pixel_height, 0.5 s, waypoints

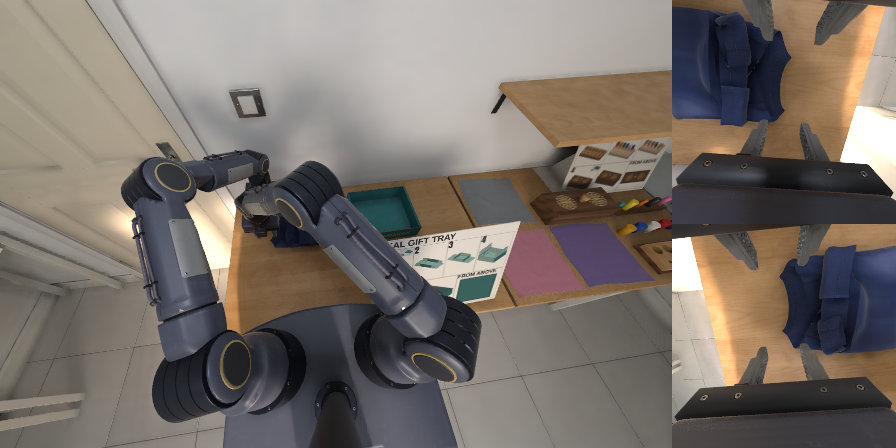R -250 726 408, -8 99 10, 99 7 14, 46. L -264 724 526, -6 100 -4, -99 -7 -13, 46. Base. Head -8 58. Camera 808, 0 85 53, 100 0 0

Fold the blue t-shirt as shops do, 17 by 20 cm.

R275229103500500500504 L276203106500500501504 B500500500 E499500
